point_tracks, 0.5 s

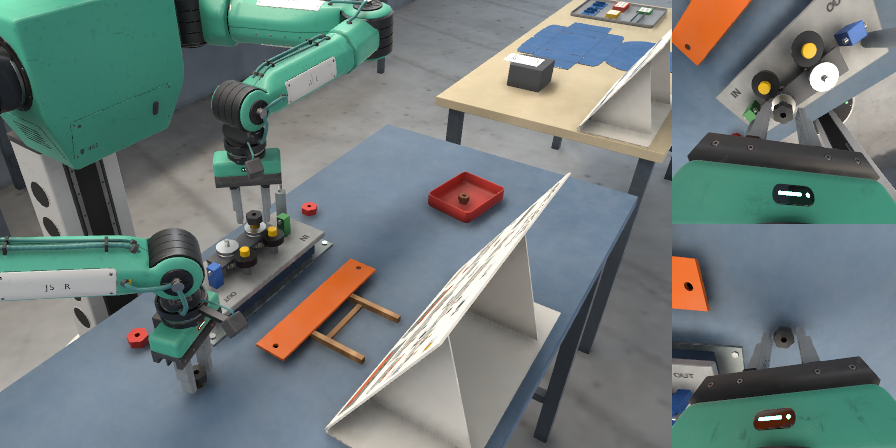R -207 221 886, 1 82 57, -34 54 -77, 36. L -148 -17 1067, 1 82 57, -99 7 -8, 36. Base. Camera 713, -1 -82 -57
0: (183.5, 312.7, 0.818)
1: (205.3, 358.6, 0.908)
2: (185.7, 386.3, 0.865)
10: (245.6, 154.3, 0.999)
11: (236.4, 214.8, 1.065)
12: (268.1, 212.7, 1.070)
base: (0.000, 0.000, 0.000)

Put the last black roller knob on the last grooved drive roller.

0: (183.1, 310.7, 0.816)
1: (201.4, 361.9, 0.898)
2: (189.2, 379.2, 0.871)
10: (245.5, 152.2, 0.997)
11: (236.2, 213.1, 1.064)
12: (267.9, 211.0, 1.068)
